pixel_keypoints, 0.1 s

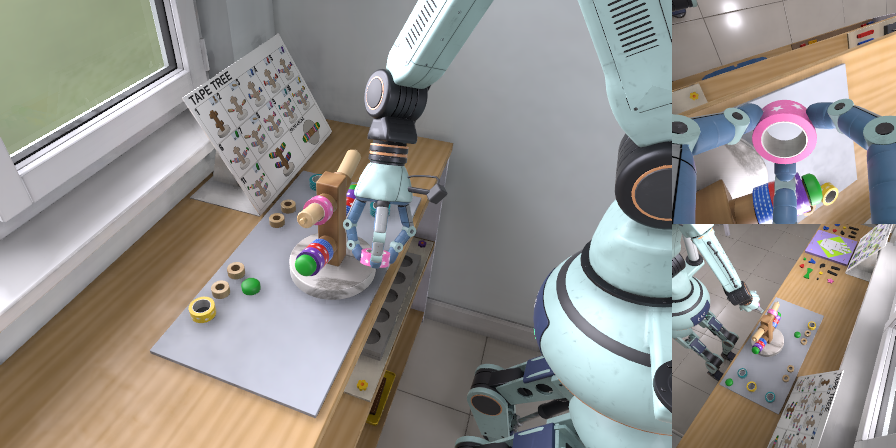R 65 51 807, -10 98 17, -90 -2 -44, 37, tips 0 -26 145, 23 14 145, -23 15 145. Base. Camera 708, -1 -78 -63

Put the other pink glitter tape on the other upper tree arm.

R565397548565507522543502533t500530483i463479474m537478474
